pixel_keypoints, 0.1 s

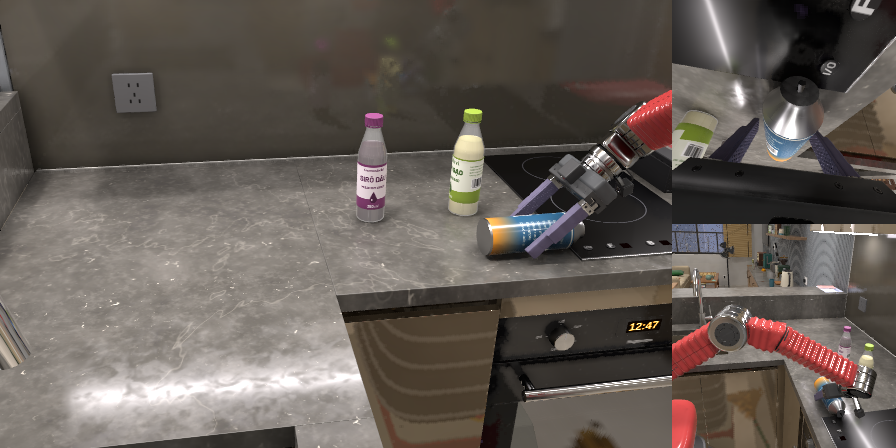R 338 23 1236, -71 68 19, 19 44 -87, 91. Camera 1479, 1 -89 -45

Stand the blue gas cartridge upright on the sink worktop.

R734448500675503486692530515
